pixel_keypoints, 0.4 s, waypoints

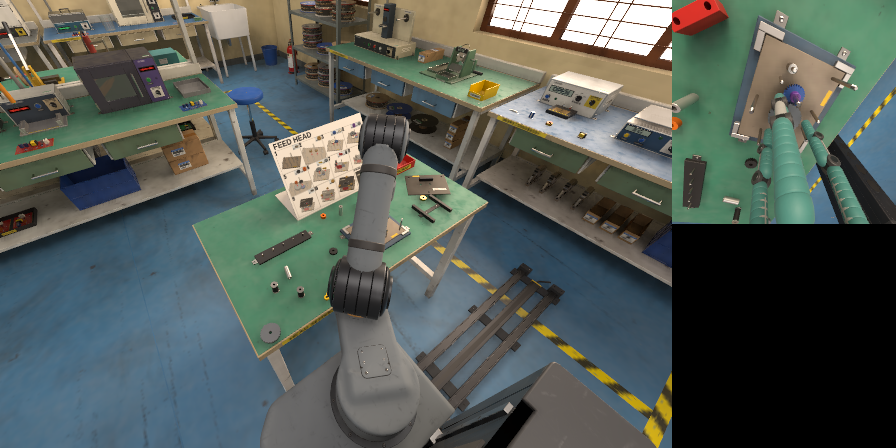R 135 4 979, 0 69 72, 98 -14 13, 59. Base. Camera 762, 0 -69 -72

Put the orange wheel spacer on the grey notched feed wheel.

R542443454 B500500500
